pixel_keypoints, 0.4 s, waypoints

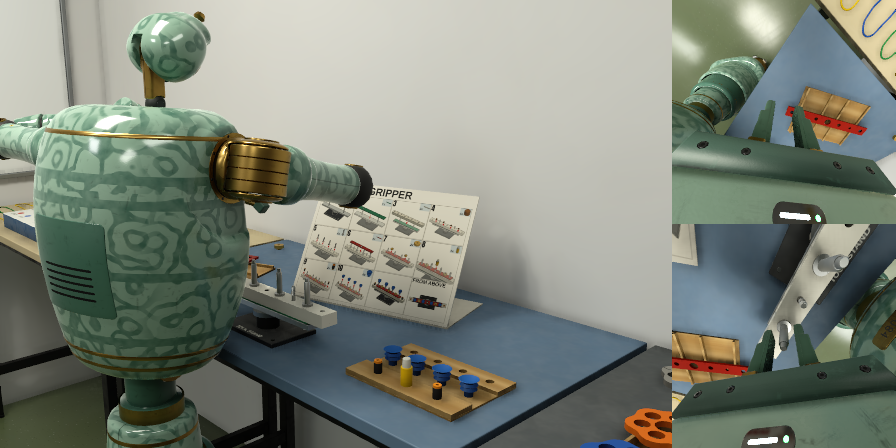R -239 85 1670, 2 97 23, -9 23 -97, 28. L -492 -51 1805, 0 98 22, 40 -20 89, 26. Base. Camera 586, -1 -97 -23

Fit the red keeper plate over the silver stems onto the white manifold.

R395445491400521492395528491 L298392530308460538295468521 B500500500
